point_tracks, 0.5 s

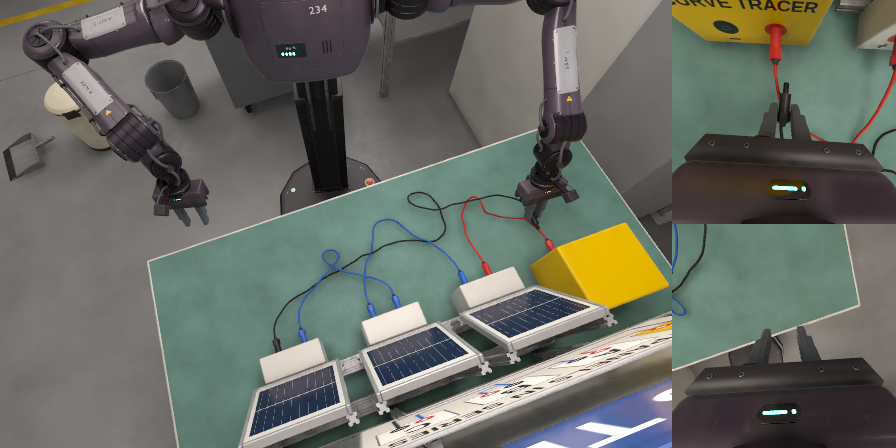R -352 -10 990, 8 60 79, -100 9 3, 36. L 539 -26 1076, 15 66 73, -96 28 -6, 18. Base. Camera 1092, -6 -38 -92
0: (176.2, 186.8, 0.894)
1: (206.1, 218.0, 0.989)
2: (184.1, 220.0, 0.990)
10: (542.2, 180.9, 0.988)
11: (525.3, 215.4, 1.075)
12: (538.2, 211.6, 1.077)
base: (0.000, 0.000, 0.000)

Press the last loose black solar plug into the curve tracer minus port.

0: (176.4, 187.1, 0.894)
1: (206.3, 218.3, 0.989)
2: (184.4, 220.3, 0.990)
10: (578.4, 192.7, 0.994)
11: (562.6, 225.1, 1.081)
12: (569.1, 222.8, 1.082)
